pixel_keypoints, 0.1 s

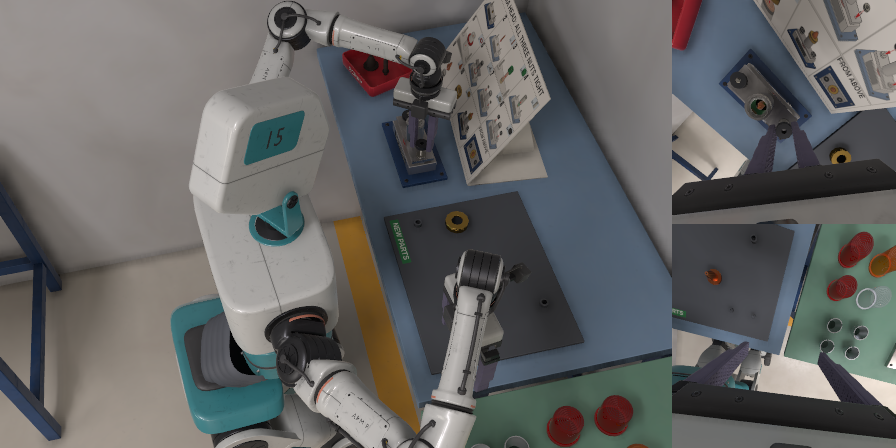R 228 224 1376, 4 59 81, 32 76 -57, 128. L 197 -186 1782, 4 59 80, 92 29 -27, 28. Base. Camera 1425, -4 -59 -81

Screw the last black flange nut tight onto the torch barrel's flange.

R633637500 L587323501588381503580378499 B500500500
